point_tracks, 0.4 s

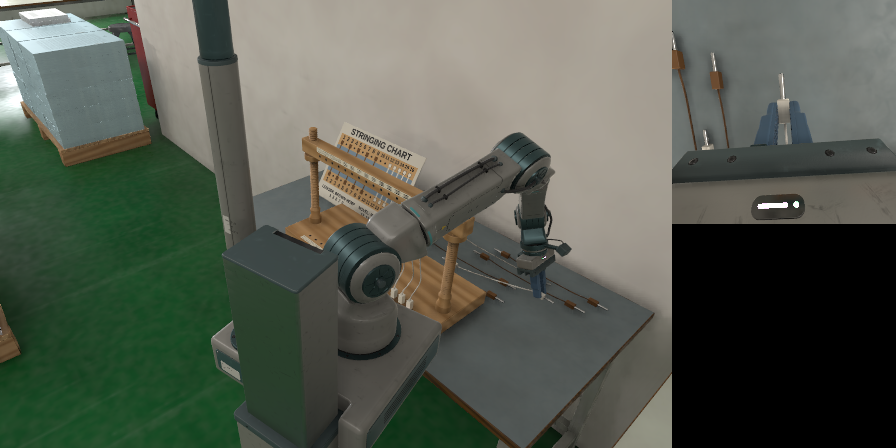R 558 185 1339, 22 93 30, -77 36 -53, 13. Base. Camera 977, 0 -83 -55
0: (534.0, 250.8, 1.303)
1: (541.8, 288.1, 1.347)
2: (535.3, 293.3, 1.330)
base: (0.000, 0.000, 0.000)

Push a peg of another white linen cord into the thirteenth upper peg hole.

0: (538.1, 223.0, 1.263)
1: (544.6, 263.4, 1.304)
2: (540.5, 266.4, 1.294)
